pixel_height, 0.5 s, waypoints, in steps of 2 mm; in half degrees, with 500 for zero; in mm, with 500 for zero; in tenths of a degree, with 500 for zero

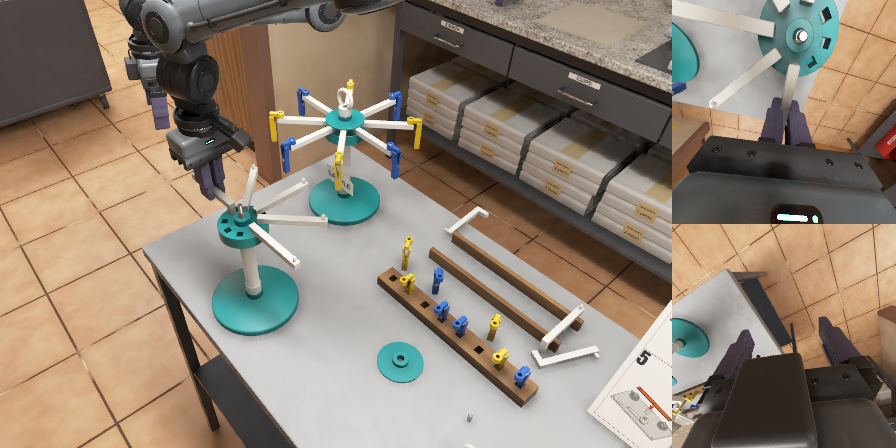R -371 570 961, -9 100 -3, -39 0 92, 94. L -212 565 699, 0 100 0, -73 0 -69, 11. Base. Camera 1594, 0 68 73, 100 0 0

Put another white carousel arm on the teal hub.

R157110512 L213193509500500500489 B500500500
